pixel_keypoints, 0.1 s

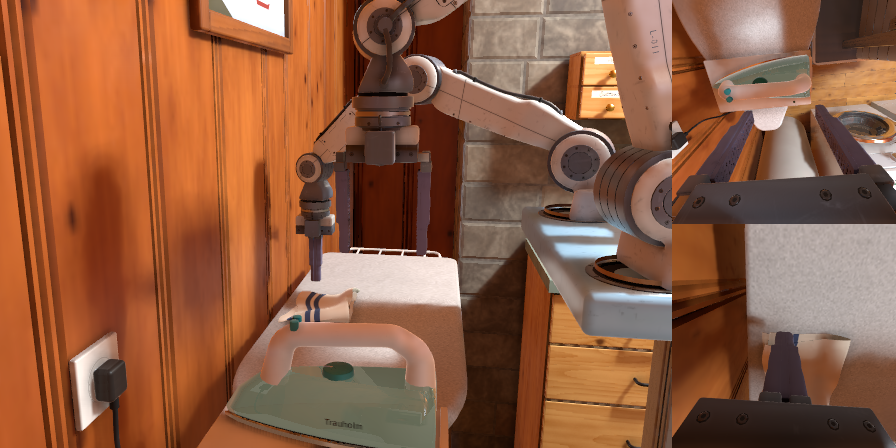R -45 115 1321, 0 98 21, 99 3 -17, 0. L 56 23 703, 2 98 21, 98 2 -18, 80. Camera 1319, 0 -98 -21

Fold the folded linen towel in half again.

R480503504476580504485580504 L545376500587529500504525500
